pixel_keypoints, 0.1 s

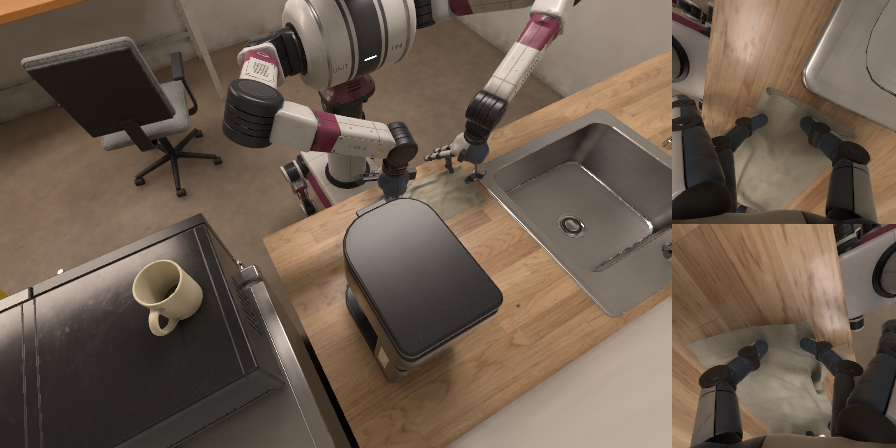R 149 -61 952, 5 50 86, -15 -85 50, 36, tips 0 -28 145, 23 102 129, 0 26 146, -23 103 129. L 362 -146 990, 5 51 86, 74 56 -38, 37, tips 0 28 144, 23 -99 132, 0 -27 146, -23 -103 129. Camera 1723, -5 -51 -86

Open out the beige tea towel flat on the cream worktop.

R553430500552483498546455502t500500500i500500500m500500501r500500501 L634382502632433501613417504t500501501i500497497m500501500r500500500
